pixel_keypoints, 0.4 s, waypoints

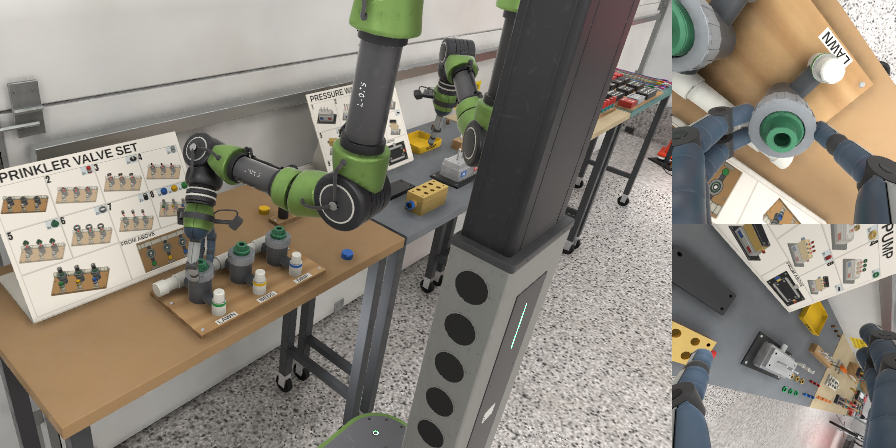R 274 -310 1639, -15 25 96, 0 -97 25, 126, tips 0 -75 146, 12 74 147, -12 74 147. L -283 90 1178, -11 86 50, -6 50 -87, 49, tips 0 33 145, 12 -33 147, -12 -34 146. Camera 792, 11 -86 -50

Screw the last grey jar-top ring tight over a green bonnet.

R607310500594374500592304500i500500500m500500500 L363488500358572506371553494t500486497i500512498m500512498
